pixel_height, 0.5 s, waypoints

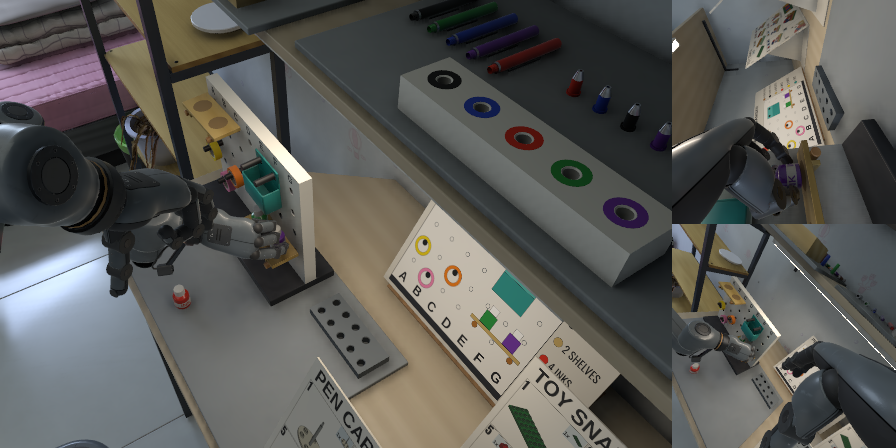R -191 487 425, 0 100 0, 56 0 83, 96, tips 17 -13 122, 29 105 124, 6 107 125, -13 40 67. L -111 790 713, 61 52 60, -77 23 59, 12, tips 16 -27 123, 25 -67 125, 6 -45 64, -14 -42 57. Camera 921, 0 73 69, 100 0 0

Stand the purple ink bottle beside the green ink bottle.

R159247434t500500500i501502499r500500500 L274239127500500500503t500503500i500498500m500500500r500500500
